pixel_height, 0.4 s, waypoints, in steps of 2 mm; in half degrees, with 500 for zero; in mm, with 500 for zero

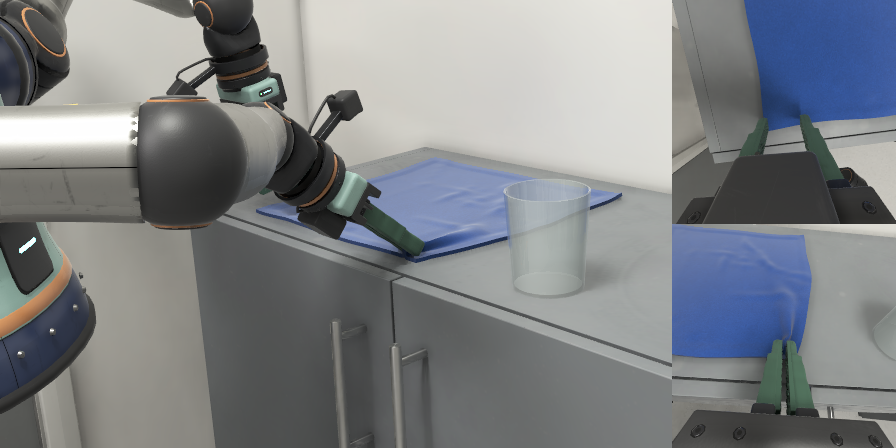R 51 347 1056, 61 64 48, 61 1 -79, 4. L -98 328 1249, 17 98 11, 58 -1 -81, 40. Camera 1165, -2 29 96, 100 7 0

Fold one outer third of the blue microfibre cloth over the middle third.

R405243408499501500496 L275188418
